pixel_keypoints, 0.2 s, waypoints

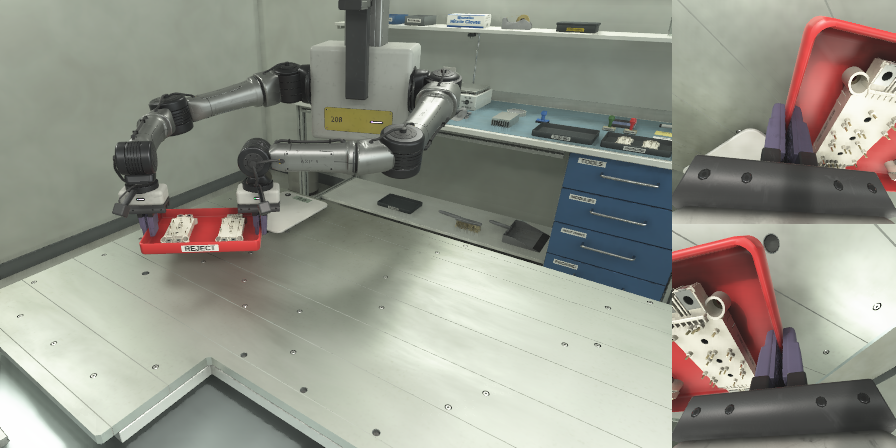R -434 11 1087, -1 89 45, -100 3 -8, 4. L -179 7 1108, -1 89 45, -100 3 -9, 4. Base. Camera 576, 0 -89 -46

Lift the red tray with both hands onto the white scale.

R325424533337493531330494532 L435423531435492530442492530
